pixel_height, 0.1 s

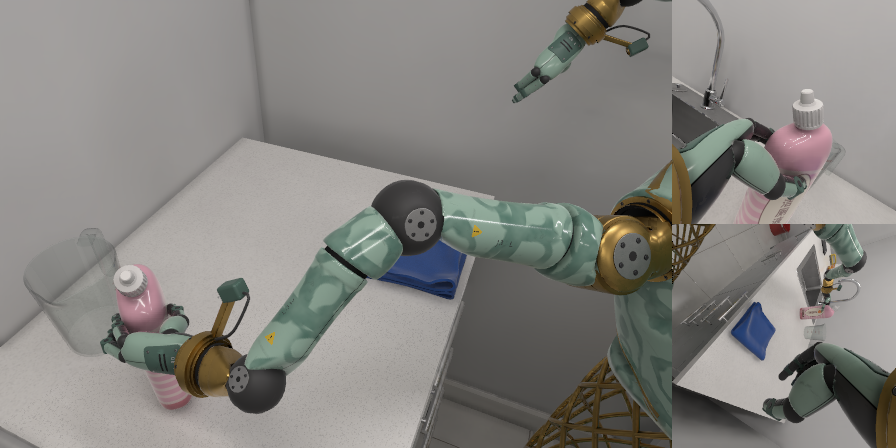R 315 371 792, -26 84 48, -73 16 -67, 18, tips 13 18 104, 13 60 105, 6 37 62. L -227 472 397, -32 36 87, 94 1 34, 47, tips 13 -16 104, 17 -76 107, 3 -73 105. Camera 632, 0 64 77, 100 1 0

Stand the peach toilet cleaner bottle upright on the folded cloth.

R524091262500500500501t499500500i500500500m500500500 L149315160500500500484t504462485i499524499m500520496
